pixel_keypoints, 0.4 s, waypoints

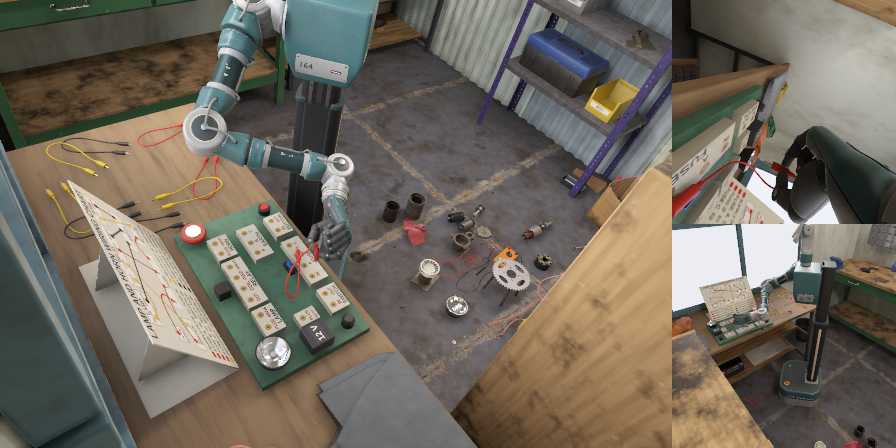R -47 70 1117, -66 68 -32, 74 54 -40, 0, tips 19 35 106, 19 56 108, 6 46 62, -10 43 56, -22 42 50. Base. Camera 1791, 14 -66 -74

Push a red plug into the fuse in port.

R513491500476543498481548501t500507496i501494497m500500500r500500500l501500500
